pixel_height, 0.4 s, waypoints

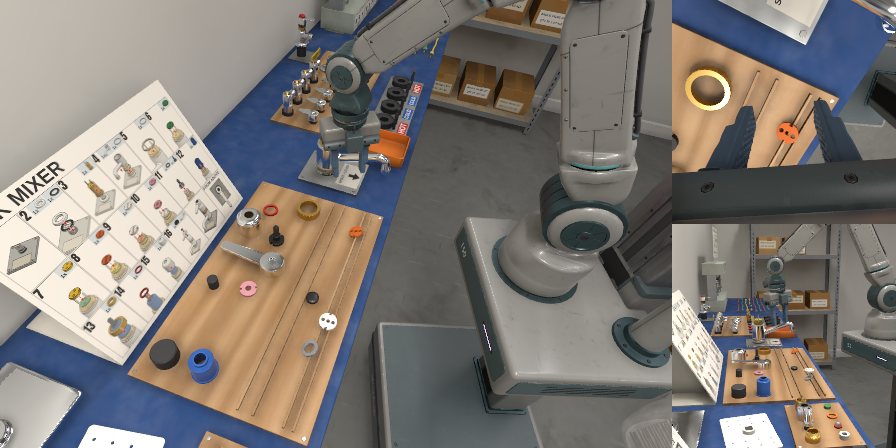R 72 521 620, 9 100 2, 97 -10 22, 48. Camera 641, 6 75 66, 100 -9 0

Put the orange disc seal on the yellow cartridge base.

R357219049504459492500
